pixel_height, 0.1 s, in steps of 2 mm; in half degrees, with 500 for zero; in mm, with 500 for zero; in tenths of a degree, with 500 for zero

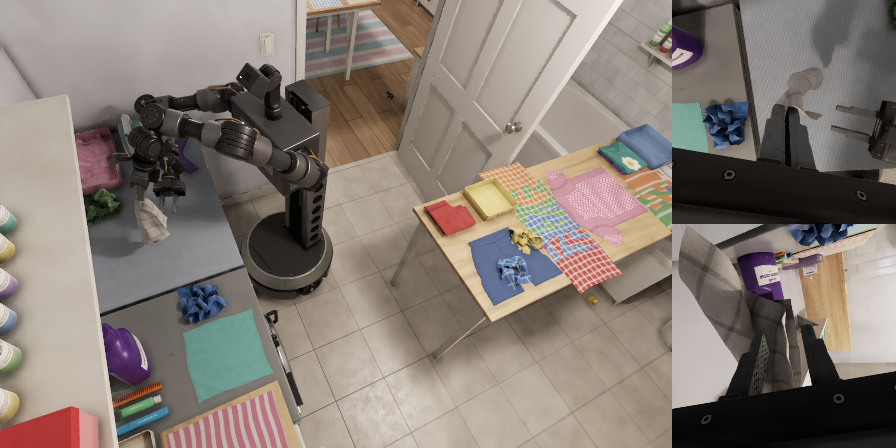R -531 1232 857, 11 14 -98, 99 0 11, 34. L -537 1026 765, -29 93 -24, -8 23 97, 2. Base. Camera 2238, 8 83 56, 100 -9 0

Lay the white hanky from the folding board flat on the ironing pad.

R167214502500501500500 L140195606500500500501 B500500500
